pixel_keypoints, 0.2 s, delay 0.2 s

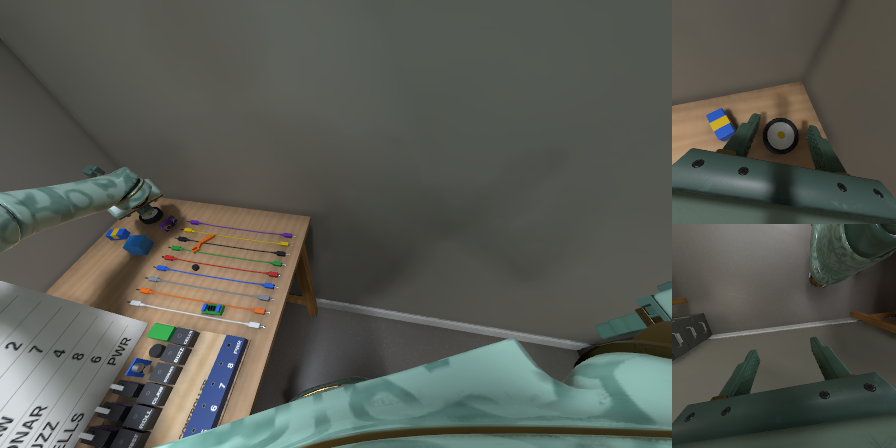R 479 175 360, 0 62 79, -100 -5 4, 71. L -569 -54 652, -56 10 82, 61 -62 49, 65. Base. Camera 536, 0 -62 -78

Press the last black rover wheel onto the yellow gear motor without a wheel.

R881624500 L304471538325468532296492536 B500500500
